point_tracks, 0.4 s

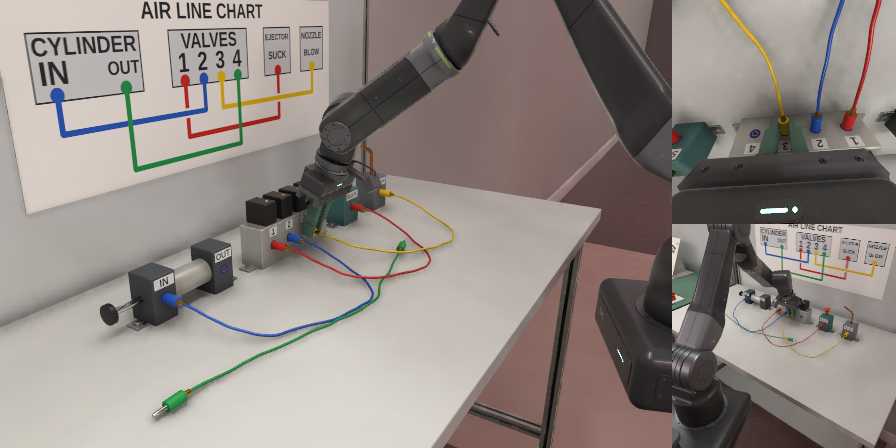R -44 7 1095, -29 82 49, -54 28 -79, 14. Camera 419, 0 -94 -33
0: (329.7, 170.8, 1.036)
1: (316.6, 224.2, 1.108)
2: (306.3, 229.3, 1.082)

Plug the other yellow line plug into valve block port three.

0: (330.1, 170.3, 1.036)
1: (319.5, 222.4, 1.114)
2: (303.6, 230.2, 1.073)
